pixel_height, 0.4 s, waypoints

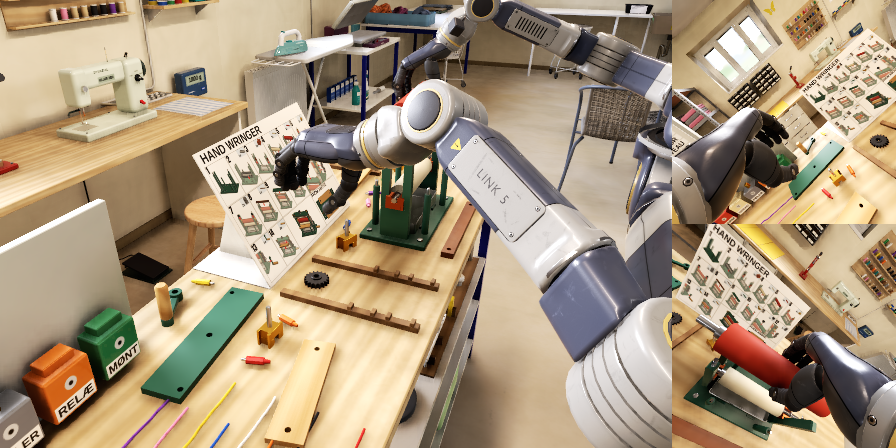R 177 293 1141, -1 100 -1, -93 0 36, 39, tips 16 20 124, 21 74 125, 4 73 125, -12 73 121, -27 72 109. L -30 288 643, -33 90 27, 70 43 -57, 42, tips 15 -18 124, 21 -75 125, 4 -75 125, -13 -76 122, -27 -78 109. Base. Camera 600, 0 47 88, 100 0 0

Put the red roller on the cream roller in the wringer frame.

R416113269500499500485t500541484i500477494m501487496r500494499l500498500 L314191312500500500501t500500500i500500500m500500500r500500500l500500500 B500500500
